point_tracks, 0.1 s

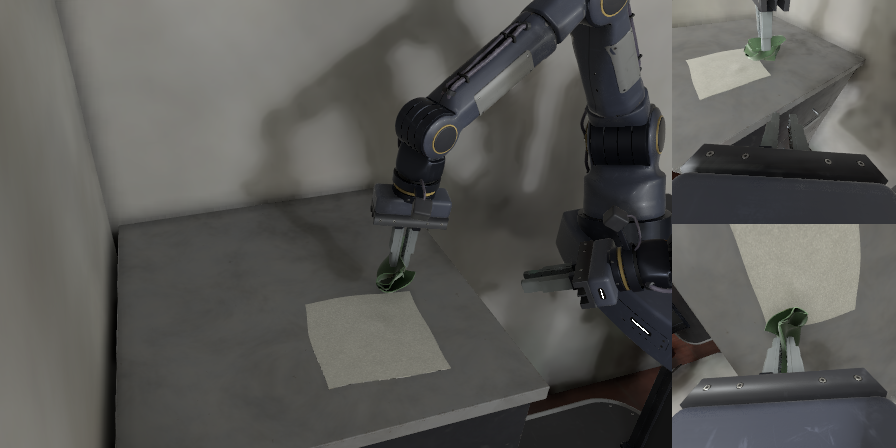R 100 54 922, -11 83 54, -99 -7 -11, 7. L 304 89 905, -80 19 56, 42 -49 76, 13. Camera 1506, 1 -84 -55
0: (412.3, 191.6, 0.857)
1: (406.7, 257.5, 0.924)
2: (389.8, 256.4, 0.921)
10: (613.6, 268.7, 0.837)
11: (532.4, 274.4, 0.917)
12: (529.0, 286.4, 0.892)

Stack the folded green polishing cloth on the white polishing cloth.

0: (405.6, 203.9, 0.827)
1: (402.2, 271.0, 0.893)
2: (385.1, 270.8, 0.890)
10: (613.5, 268.9, 0.837)
11: (532.3, 274.5, 0.917)
12: (528.9, 286.5, 0.892)
